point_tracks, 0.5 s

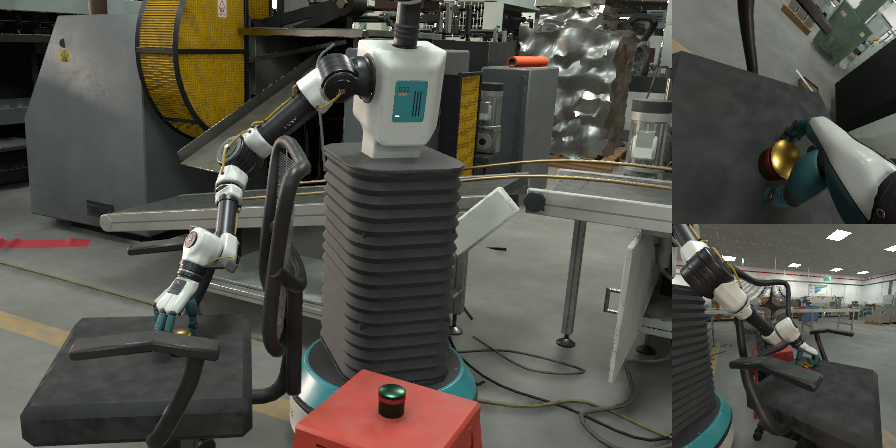R -359 264 1558, -3 96 26, -50 22 -84, 73, tips 15 3 125, 24 91 125, 6 91 125, -10 40 66, -22 39 59. Camera 1165, 3 -97 -26
0: (176.5, 289.1, 1.527)
1: (192.0, 331.1, 1.598)
2: (163.8, 345.7, 1.519)
3: (0.015, 0.003, 0.125)
4: (0.024, 0.091, 0.125)
5: (0.006, 0.091, 0.125)
6: (-0.010, 0.040, 0.066)
7: (-0.022, 0.039, 0.059)

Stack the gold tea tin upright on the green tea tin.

0: (176.4, 289.1, 1.527)
1: (189.7, 332.3, 1.591)
2: (166.2, 344.4, 1.526)
3: (0.015, 0.010, 0.125)
4: (0.024, 0.082, 0.125)
5: (0.006, 0.081, 0.125)
6: (-0.010, 0.040, 0.067)
7: (-0.021, 0.039, 0.059)
